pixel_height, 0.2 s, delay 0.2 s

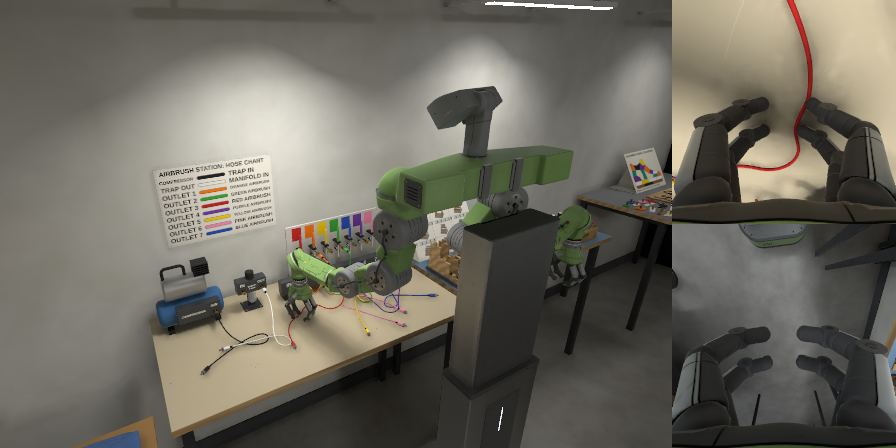R 815 787 1272, 0 100 0, -41 0 91, 25, tips 18 -21 131, 18 21 130, -18 21 131, -18 -21 131. L -165 969 1353, -1 100 0, -92 -1 39, 39, tips 19 31 145, 18 -24 143, -18 -25 145, -18 24 145. Base. Camera 982, -1 39 92, 100 3 0

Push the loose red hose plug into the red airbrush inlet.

R561281195500500500499t500500500i500501500m500500500r500499500 L301312025500500499517t500506498i500489497m500488498r500513500 B500500500
